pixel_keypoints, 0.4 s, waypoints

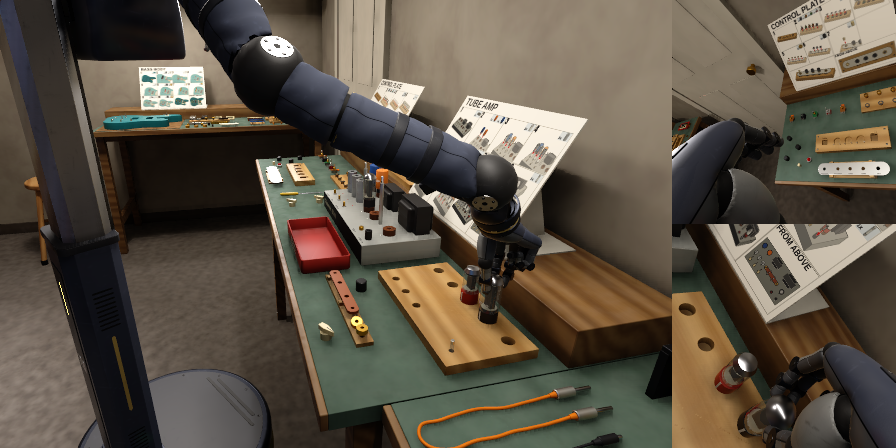R 262 95 702, 0 93 38, 72 -26 64, 24, tips 15 26 124, 25 65 125, 5 65 125, -10 40 60, -21 40 55. L -354 -556 1334, 0 92 38, -72 27 -64, 96, tips 15 12 123, 21 -106 124, 4 -106 125, -13 -107 122, -28 -104 102. Base. Camera 450, 0 -92 -38

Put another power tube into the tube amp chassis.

R668471491653578498661569485t504533487i497482494m500483493r500501497l500501497 L384173500 B500500500
